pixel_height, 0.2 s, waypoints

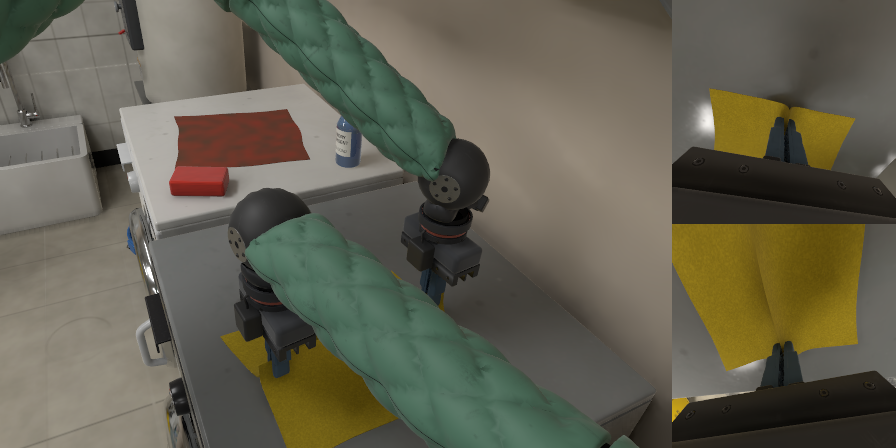R -57 517 423, 0 100 0, 52 0 -86, 3. L 156 517 551, 0 100 0, 52 0 -86, 3. Camera 560, 2 58 82, 100 -3 0

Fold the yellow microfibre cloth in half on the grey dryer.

R282353080500500500502 L440284080500500500502
